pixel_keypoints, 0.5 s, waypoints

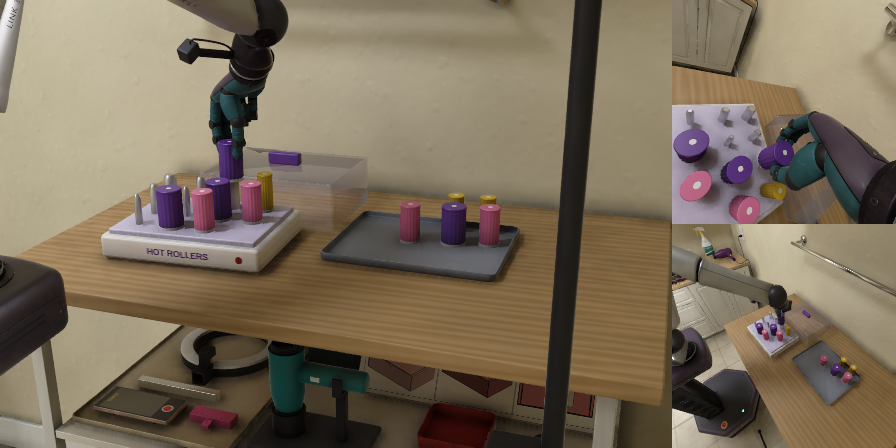R -167 -122 1349, 2 94 34, -46 -29 84, 31, tips 15 22 124, 24 69 125, 7 69 125, -10 43 56, -22 42 51. Base. Camera 488, -2 -94 -34

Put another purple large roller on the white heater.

R390287503399401508392394498t502513497i499492498m500495499r500500499l500500500 B500500500
